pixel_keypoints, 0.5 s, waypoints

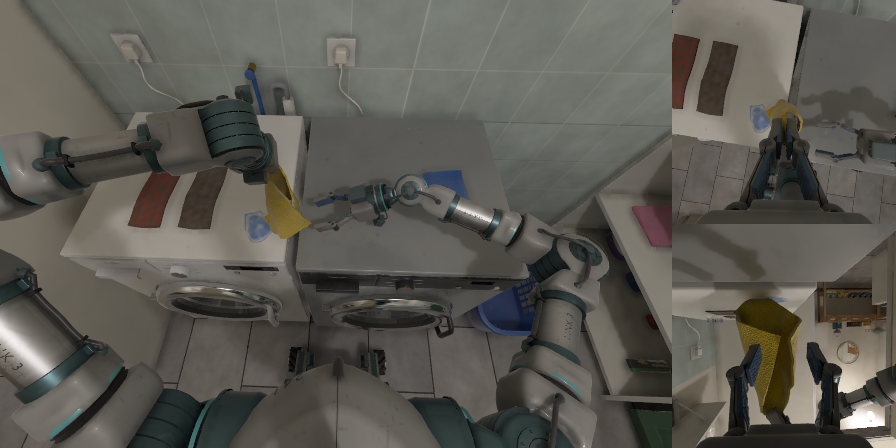R -38 -23 695, -92 23 32, 5 88 -48, 58. L -138 -113 576, -5 -1 100, 100 -9 5, 4. Base. Head 2 61. Camera 1559, 0 -49 -87

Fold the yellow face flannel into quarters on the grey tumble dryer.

R514472505468476504469508515 L416393501434413500425414501 B500500500
